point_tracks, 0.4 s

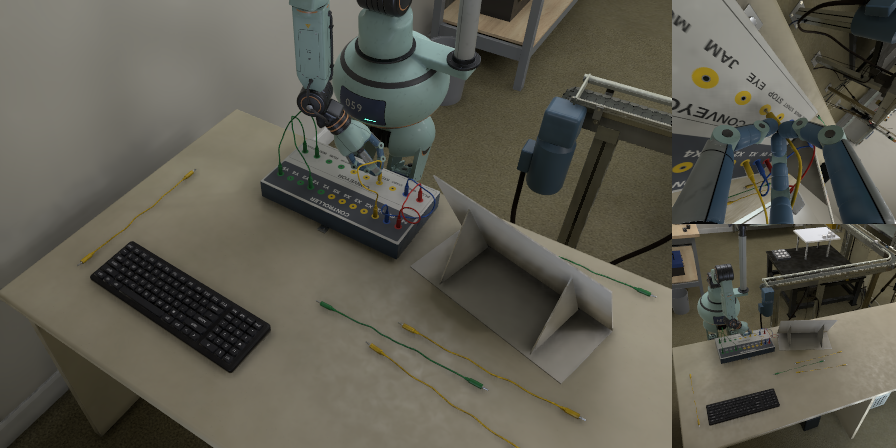R 109 -139 1596, 63 64 44, 73 -29 -62, 6, tips 0 -17 146, 7 -2 141, -9 -2 141. Base. Camera 1147, 0 -70 -71
0: (348.8, 134.3, 1.543)
1: (374.4, 169.5, 1.604)
2: (382.3, 166.0, 1.588)
3: (0.000, -0.017, 0.146)
4: (0.007, -0.002, 0.141)
5: (-0.009, -0.002, 0.141)
base: (0.000, 0.000, 0.000)

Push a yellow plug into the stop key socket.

0: (348.3, 136.2, 1.548)
1: (373.7, 171.3, 1.609)
2: (381.9, 167.7, 1.592)
3: (0.000, -0.016, 0.147)
4: (-0.009, -0.004, 0.130)
5: (0.008, -0.004, 0.132)
